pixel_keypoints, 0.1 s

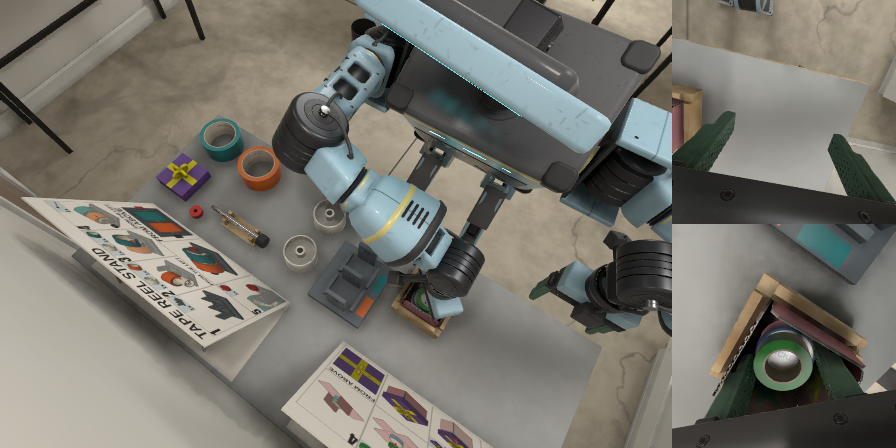R 190 154 809, 1 41 91, -18 -90 40, 57. L 399 151 690, 1 42 91, 82 52 -24, 94. Base. Camera 1644, -1 -42 -91

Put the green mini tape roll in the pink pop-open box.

R604586494597640493586581496 L767600500757655500695599500 B500500500
